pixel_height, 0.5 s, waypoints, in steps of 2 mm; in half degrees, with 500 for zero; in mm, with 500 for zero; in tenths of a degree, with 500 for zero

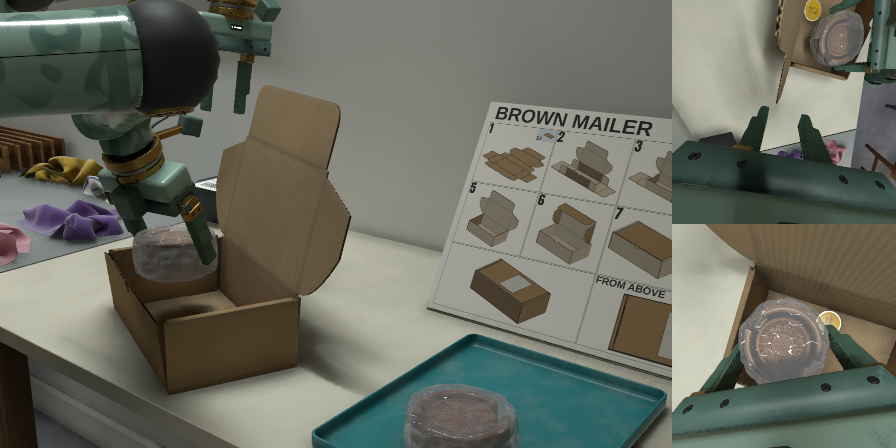R -206 315 971, 22 91 34, 84 0 -54, 100. L -160 158 1140, -11 99 -11, -87 -15 -47, 39. Base. Camera 1196, 0 28 96, 100 0 0

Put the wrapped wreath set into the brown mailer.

R176277418501498500494 L222103519 B500500500
